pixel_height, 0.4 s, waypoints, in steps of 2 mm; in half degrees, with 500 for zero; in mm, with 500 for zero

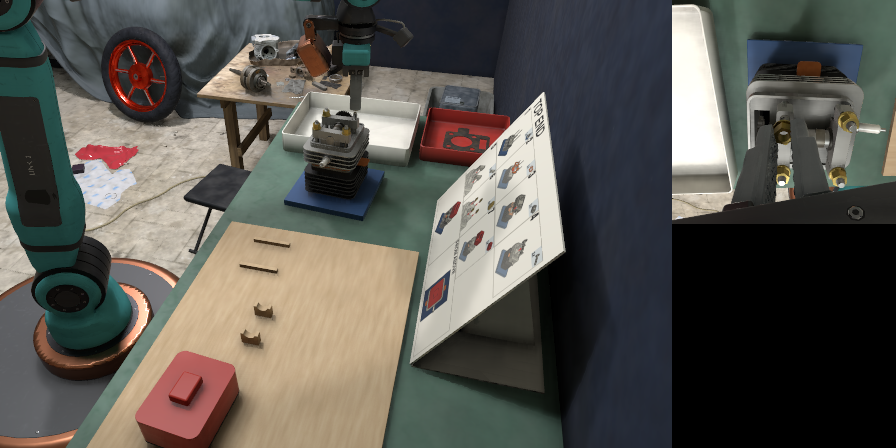R 38 461 941, 0 100 0, -5 0 -100, 12. Camera 1442, 0 63 77, 100 0 0

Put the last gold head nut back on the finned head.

R354101489500499500494
